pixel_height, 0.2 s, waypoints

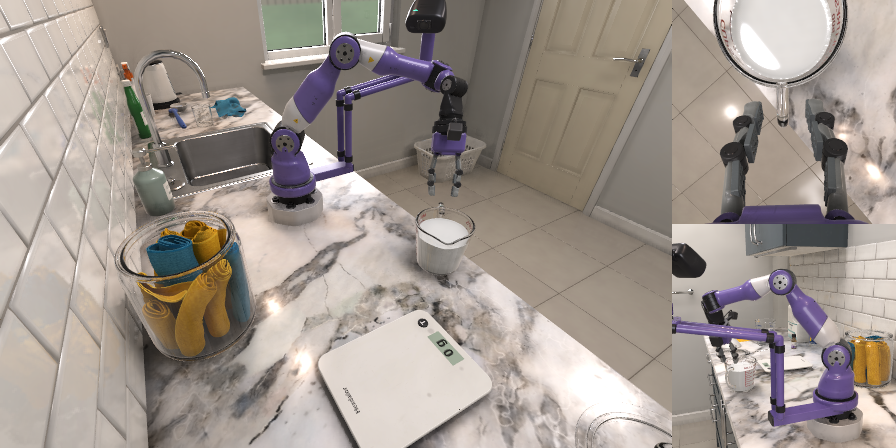R 221 359 628, -7 91 -41, -99 0 16, 35. Camera 498, -2 58 82, 100 3 0

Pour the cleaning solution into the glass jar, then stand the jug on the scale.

R442189132497502501500
